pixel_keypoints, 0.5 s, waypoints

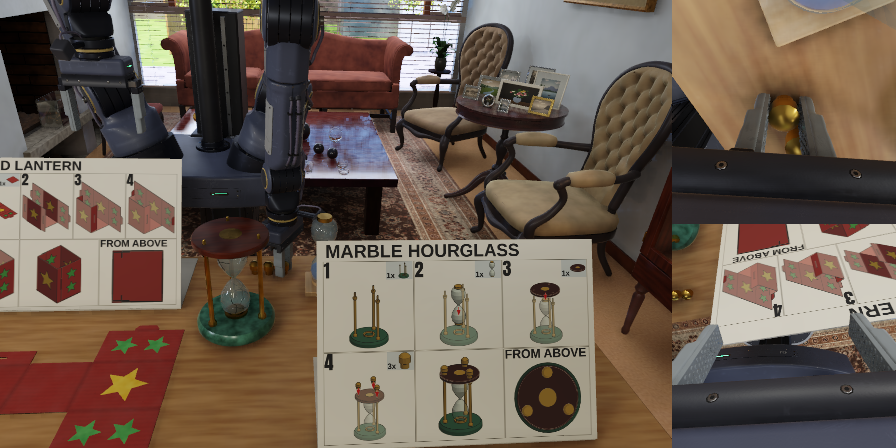R -421 -183 895, -4 89 46, -100 -4 0, 110. L -119 99 1098, -3 88 47, -38 42 -83, 24. Base. Camera 615, 3 -89 -46

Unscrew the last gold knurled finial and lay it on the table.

R260250500 L446494500442574495453555505 B500500500
